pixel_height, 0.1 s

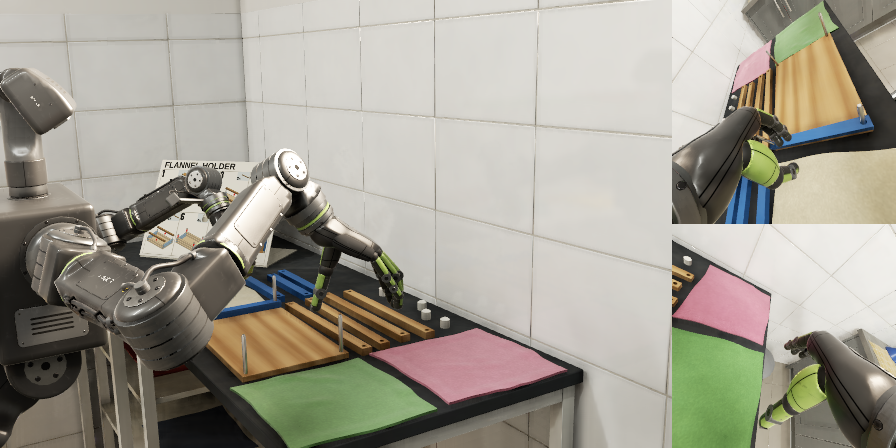R 17 357 1095, 0 100 0, 99 0 16, 96, tips 15 -12 123, 21 106 124, 4 106 125, -13 107 122, -28 104 102. L -240 456 1621, 0 100 0, -74 0 68, 33, tips 16 -23 124, 24 -71 126, 6 -71 125, -10 -40 66, -21 -39 59. Base. Camera 549, -1 21 98, 100 3 0

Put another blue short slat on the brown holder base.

R354299193500500500500t500500500 L236270092500483500501t500500500i500499500m500500500r500500500l500500500 B500500500
